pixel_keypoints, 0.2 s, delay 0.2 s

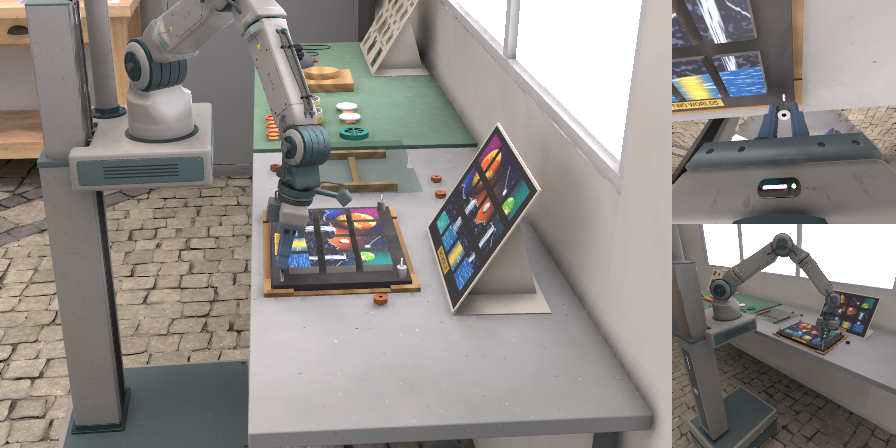R -99 64 1694, -21 90 39, 8 41 -91, 17. Base. Camera 822, 0 -91 -41

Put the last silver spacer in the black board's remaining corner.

R458480506447561504446572508 B500500500
